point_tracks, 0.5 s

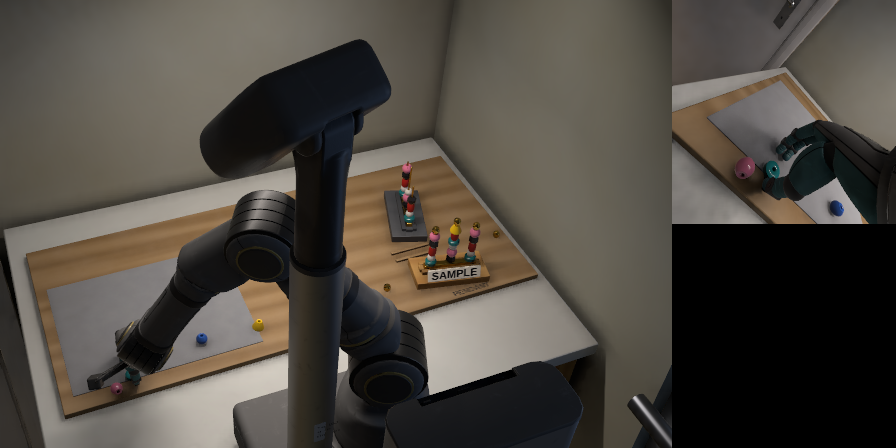R -331 234 1414, -7 70 71, -37 -68 63, 34, tips 13 17 105, 20 63 105, 6 63 105. Base. Camera 1160, 5 -74 -67
0: (123.6, 321.2, 1.329)
1: (135.2, 380.2, 1.397)
2: (127.7, 354.4, 1.431)
3: (0.013, 0.017, 0.105)
4: (0.020, 0.063, 0.105)
5: (0.006, 0.063, 0.105)
base: (0.000, 0.000, 0.000)

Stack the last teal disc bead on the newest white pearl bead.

0: (122.2, 324.3, 1.327)
1: (133.7, 384.0, 1.393)
2: (127.0, 361.1, 1.425)
3: (0.013, 0.019, 0.105)
4: (0.020, 0.060, 0.105)
5: (0.006, 0.061, 0.105)
